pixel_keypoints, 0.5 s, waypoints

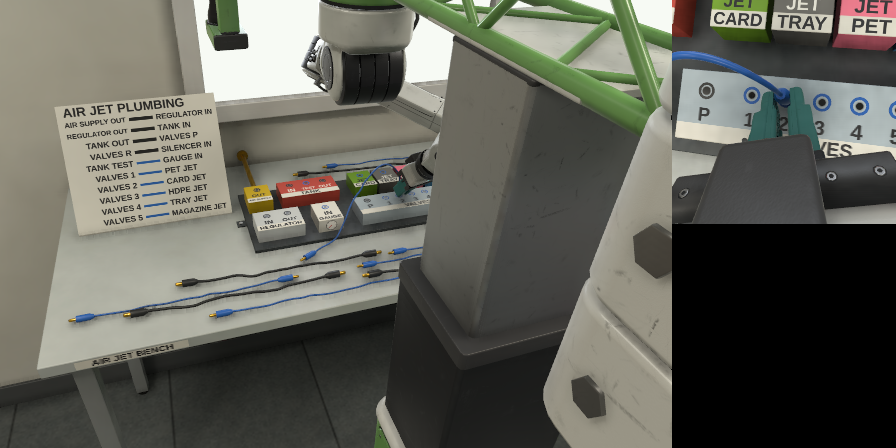R 166 -88 1322, -35 34 87, 84 -30 45, 12. Base. Camera 755, 2 -82 -57

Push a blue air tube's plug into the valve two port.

R588423505561454507568451503 B500500500
